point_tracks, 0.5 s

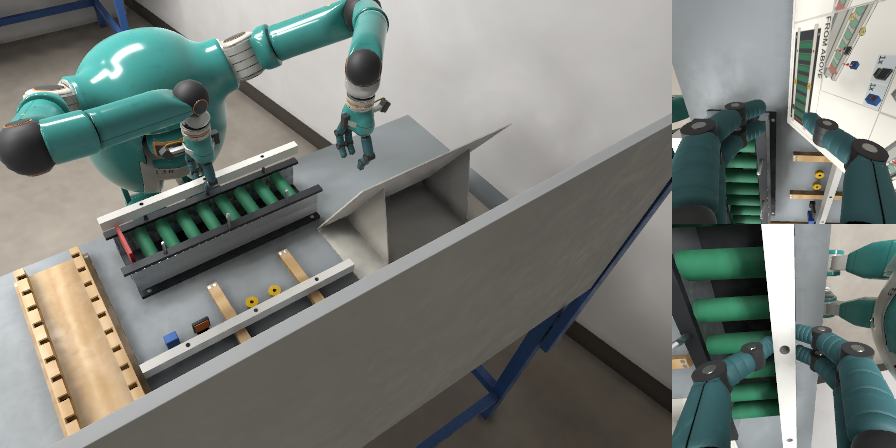R -303 -100 1211, -8 62 78, -56 -67 48, 14, tips 0 -16 145, 12 15 146, -12 15 146. L 42 -155 1208, -5 66 75, 54 65 -53, 35, tips 0 27 145, 12 -25 147, -12 -26 147. Base. Camera 984, 5 -66 -75
0: (197.3, 140.9, 1.117)
1: (207.1, 184.3, 1.202)
2: (200.7, 175.0, 1.219)
3: (0.000, -0.016, 0.145)
4: (0.012, 0.015, 0.146)
5: (-0.012, 0.015, 0.146)
10: (357.7, 113.7, 1.118)
11: (360.2, 163.1, 1.193)
12: (346.7, 149.1, 1.223)
13: (0.000, 0.027, 0.145)
14: (0.012, -0.025, 0.147)
15: (-0.012, -0.026, 0.147)
base: (0.000, 0.000, 0.000)

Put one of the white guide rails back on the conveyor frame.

0: (199.2, 149.8, 1.137)
1: (207.5, 190.1, 1.225)
2: (203.5, 184.3, 1.235)
3: (0.000, -0.017, 0.145)
4: (0.012, 0.016, 0.146)
5: (-0.012, 0.016, 0.147)
10: (357.8, 113.9, 1.118)
11: (360.2, 163.2, 1.193)
12: (346.7, 149.2, 1.223)
15: (-0.012, -0.026, 0.146)
